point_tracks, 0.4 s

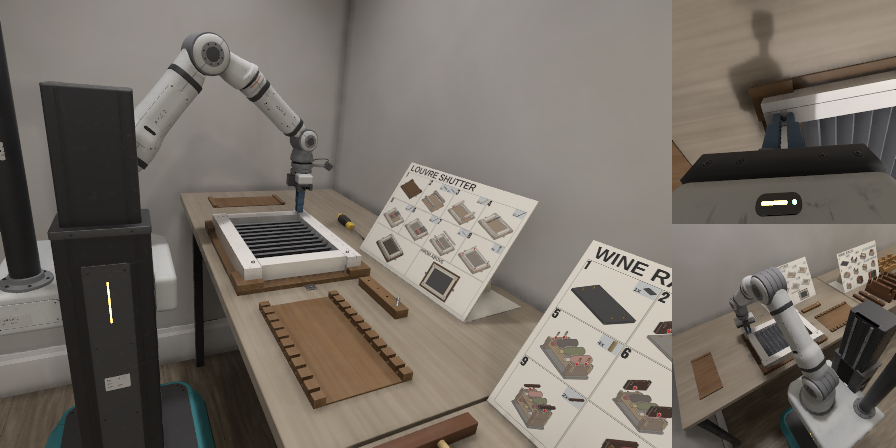R -122 -53 1295, -9 94 32, 34 33 -88, 8. Base. Camera 445, 9 -94 -32
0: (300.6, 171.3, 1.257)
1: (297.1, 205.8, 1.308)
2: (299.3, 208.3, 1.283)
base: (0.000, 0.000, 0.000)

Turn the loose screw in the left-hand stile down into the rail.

0: (300.7, 171.4, 1.257)
1: (300.3, 206.6, 1.304)
2: (296.7, 207.7, 1.287)
